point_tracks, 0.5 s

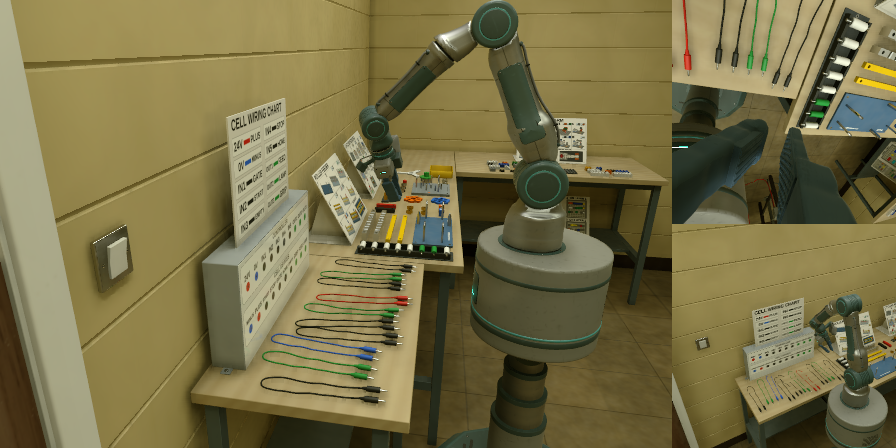R 180 -90 1501, 31 74 60, 17 -66 73, 16. Base. Camera 716, 0 -94 -34
0: (384.7, 160.6, 1.429)
1: (394.4, 196.9, 1.488)
2: (395.4, 189.4, 1.514)
base: (0.000, 0.000, 0.000)

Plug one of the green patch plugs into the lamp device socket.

0: (387.5, 163.3, 1.433)
1: (396.6, 199.3, 1.493)
2: (397.2, 191.7, 1.519)
